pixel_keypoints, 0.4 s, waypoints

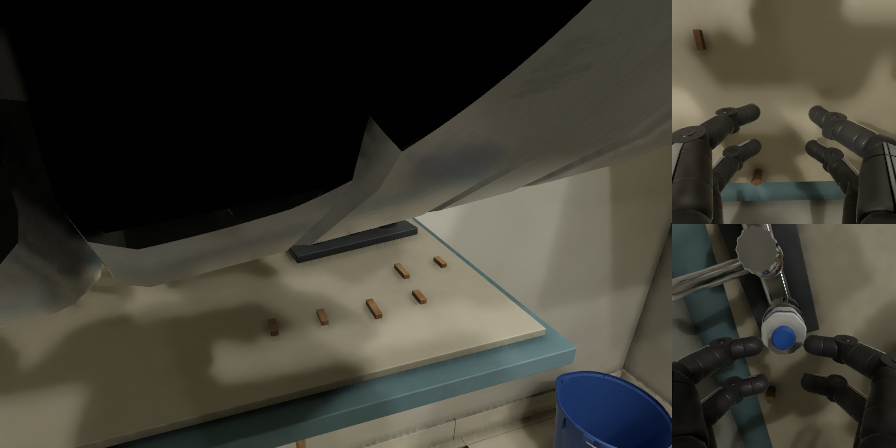R -62 -72 661, 3 91 40, 16 39 -90, 31, tips 18 -24 131, 18 24 131, -18 22 130, -18 -22 130. L -223 1 501, 3 91 40, -97 12 -21, 42, tips 18 29 146, 18 -29 147, -18 -29 146, -18 29 147. Base. Camera 336, -3 -91 -41

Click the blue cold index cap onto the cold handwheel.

R456321500460428493463438508t500506499i500495500m500496500r500504500 L299354500292504499349495501i500500500m500500500r500500499
